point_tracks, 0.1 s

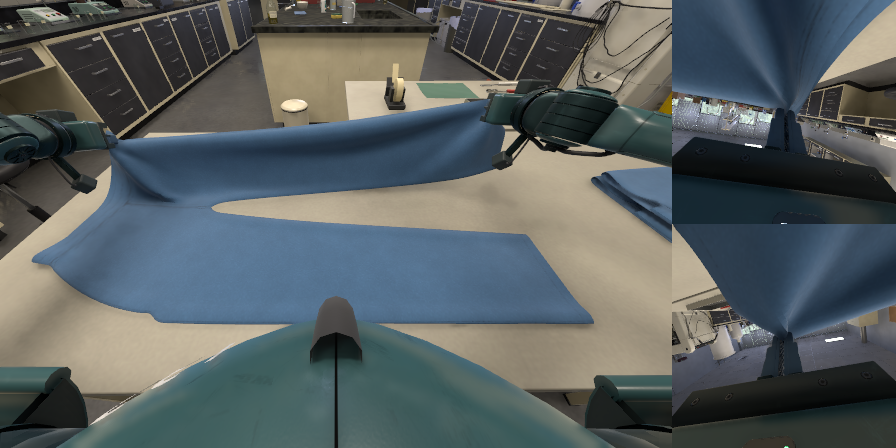R 338 -253 476, 9 -54 84, -100 -8 6, 3. L -508 -188 498, -19 -33 93, -98 16 -14, 3. Base. Head 0 48. Camera 371, 0 -67 -74
0: (529.9, 110.5, 0.376)
1: (499.6, 104.3, 0.476)
2: (488.3, 103.8, 0.477)
10: (54.0, 137.0, 0.387)
11: (100.8, 139.0, 0.496)
12: (112.2, 138.0, 0.499)
base: (0.000, 0.000, 0.000)
head: (0.001, 0.838)

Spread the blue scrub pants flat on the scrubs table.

0: (530.1, 110.5, 0.376)
1: (499.5, 104.2, 0.476)
2: (489.0, 103.7, 0.477)
10: (53.8, 136.9, 0.387)
11: (100.8, 138.9, 0.496)
12: (111.7, 137.9, 0.499)
base: (-0.002, 0.000, 0.000)
